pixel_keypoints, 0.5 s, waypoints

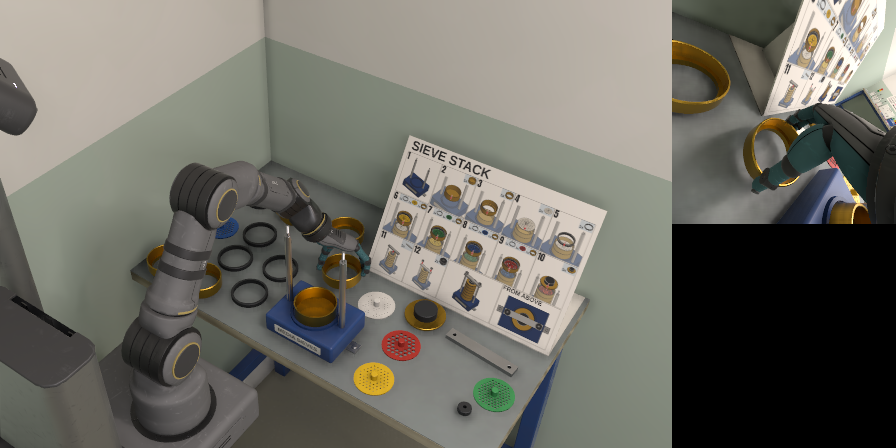R 14 91 1684, -1 76 65, 100 6 -5, 79, tips 13 -9 104, 18 83 105, 3 82 105. Base. Camera 1207, 1 -76 -65

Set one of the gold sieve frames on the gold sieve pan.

R501466428481548420518527443t500526504i499487501m501486499 B500500500
